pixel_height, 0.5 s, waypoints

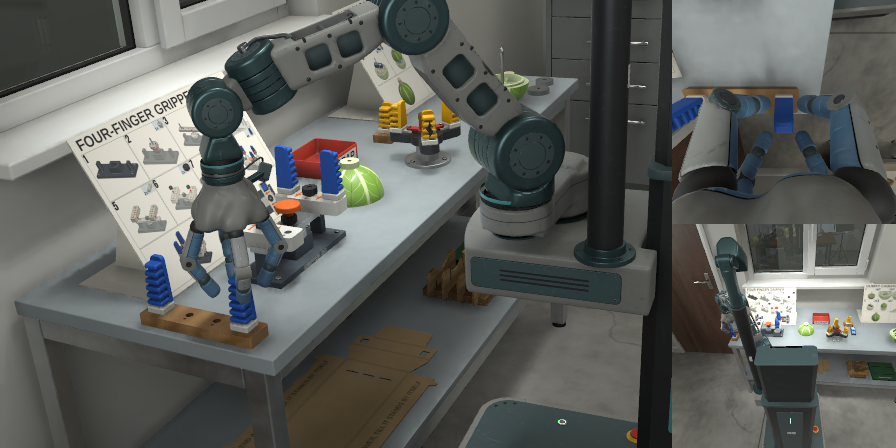R -194 611 1234, 0 100 0, 27 0 -96, 54, tips 0 -37 157, 36 0 158, 0 36 157, -37 0 157. Base. Camera 706, -3 40 92, 100 9 0

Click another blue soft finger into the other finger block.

R240304056500500500501t500501500i500500500m500500500r500500500 B500500500
